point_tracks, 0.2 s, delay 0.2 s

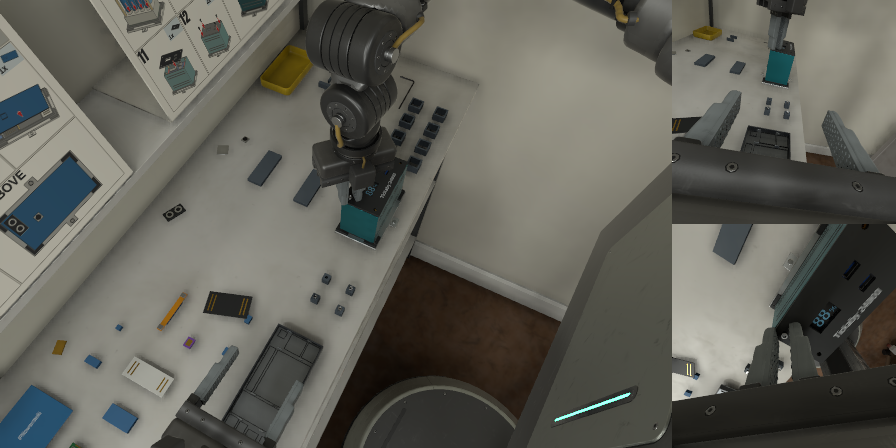R 23 -48 751, -3 50 86, 94 -27 19, 13. L -92 188 586, 45 -68 58, 89 40 -22, 84. Base. Camera 1585, 2 -51 -86
0: (353.7, 144.9, 0.648)
1: (339.5, 195.9, 0.748)
2: (358.7, 190.6, 0.754)
10: (202.6, 467.5, 0.517)
11: (297.3, 393.1, 0.575)
12: (226.5, 354.1, 0.597)
base: (0.000, 0.000, 0.000)

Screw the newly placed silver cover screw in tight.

0: (354.5, 145.0, 0.648)
1: (343.0, 199.7, 0.745)
2: (356.2, 187.2, 0.758)
